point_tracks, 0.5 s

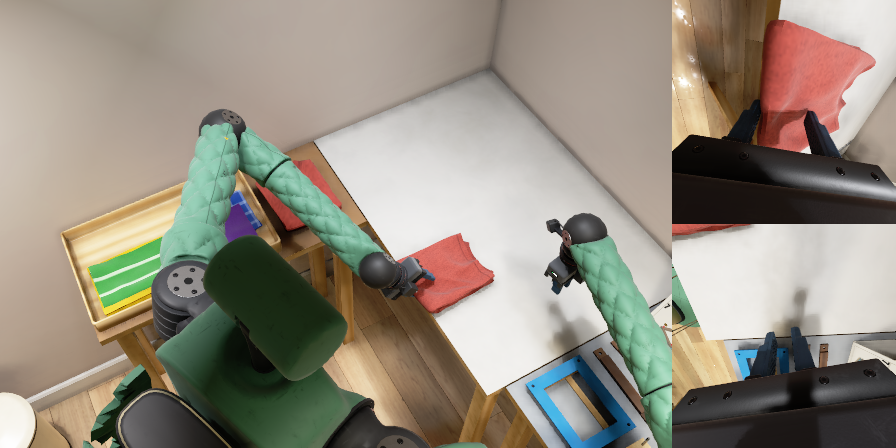R 520 141 1642, 3 58 82, 79 -51 33, 20. L 219 156 1834, 58 23 78, 69 -65 -32, 57. Base. Camera 1620, -4 -57 -82
0: (573.1, 256.1, 1.544)
1: (554.2, 288.8, 1.636)
2: (566.3, 279.4, 1.649)
10: (396.0, 275.8, 1.741)
11: (430.8, 274.4, 1.822)
12: (409.0, 292.9, 1.847)
base: (0.000, 0.000, 0.000)

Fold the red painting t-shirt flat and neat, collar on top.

0: (573.0, 256.1, 1.544)
1: (554.1, 288.7, 1.635)
2: (566.2, 279.4, 1.649)
10: (393.4, 274.1, 1.730)
11: (427.5, 273.7, 1.813)
12: (407.7, 290.4, 1.835)
